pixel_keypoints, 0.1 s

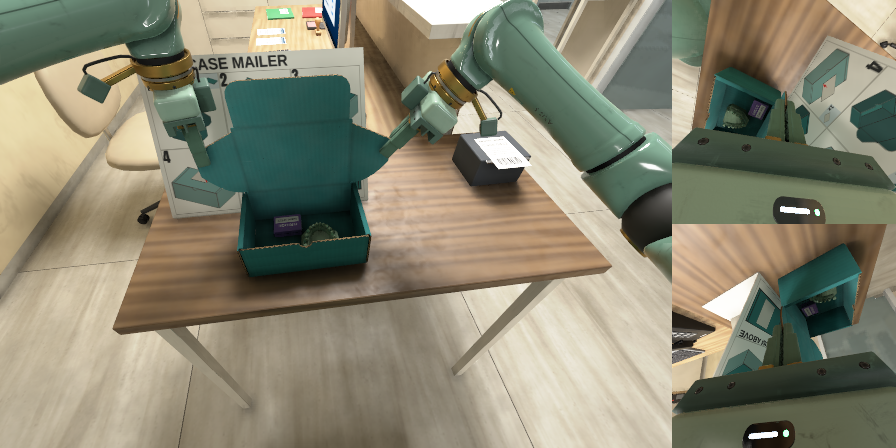R 91 -133 516, -57 49 66, -14 74 -66, 2. L -218 -109 480, 0 66 75, -40 -69 61, 2. Base. Head -8 48. Camera 461, 0 -67 -74

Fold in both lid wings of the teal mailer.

R606320447551390474549398481 L337292481366401479370409488 B500500500 E501500
